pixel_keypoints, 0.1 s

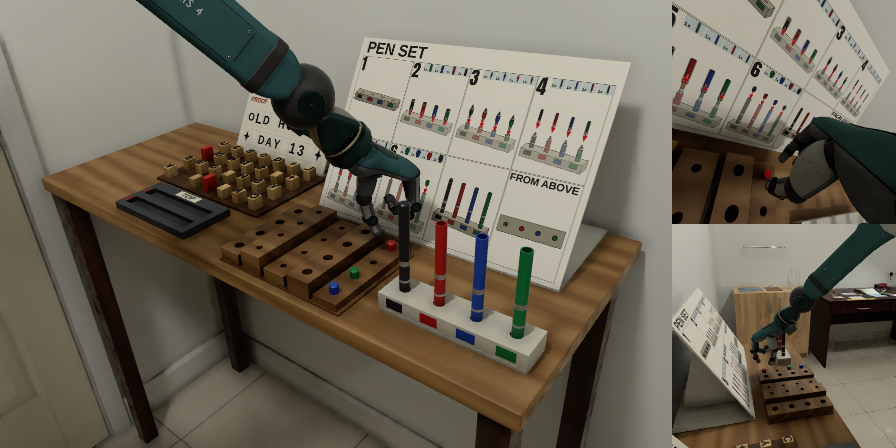R 77 -1 810, 7 87 49, 94 -21 25, 14, tips 15 26 124, 15 68 125, 6 44 74. Camera 1257, -7 -87 -48

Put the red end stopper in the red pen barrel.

R551390507544510507562504506t500505499i500496500m500500499
